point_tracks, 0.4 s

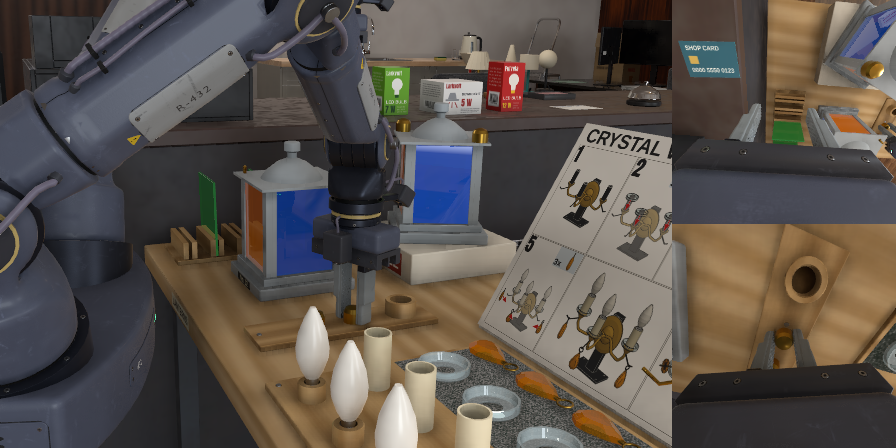R 23 114 974, -2 97 26, 74 19 -64, 24. L 10 -251 1337, -2 97 26, 40 24 -88, 60. Base. Camera 382, 2 -97 -26
0: (354.9, 221.1, 0.943)
1: (339.8, 305.5, 0.988)
2: (365.3, 314.4, 0.959)
10: (341.7, 13.6, 1.306)
11: (349.6, 84.8, 1.302)
12: (331.5, 81.4, 1.372)
base: (0.000, 0.000, 0.000)

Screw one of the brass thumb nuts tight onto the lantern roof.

0: (355.2, 199.4, 0.936)
1: (341.5, 286.1, 0.979)
2: (363.9, 293.0, 0.955)
10: (341.8, 13.6, 1.306)
11: (349.7, 84.8, 1.302)
12: (331.5, 81.3, 1.372)
